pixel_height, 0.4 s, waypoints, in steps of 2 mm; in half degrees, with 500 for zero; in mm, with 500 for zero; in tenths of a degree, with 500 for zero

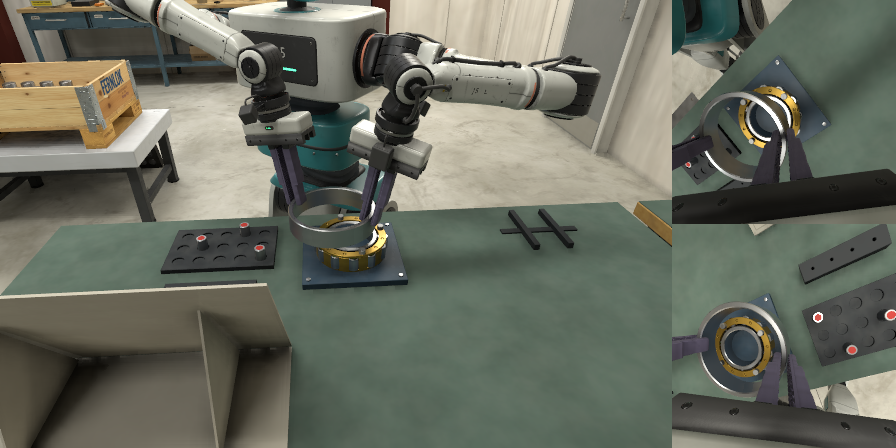R -88 424 750, 17 98 -9, -88 20 44, 12. L 57 423 676, -18 98 9, 87 21 -45, 12. Base. Camera 1405, -1 55 84, 100 2 0

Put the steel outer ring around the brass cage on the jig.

R312198489499500499488 L388216489500499500488 B500500500
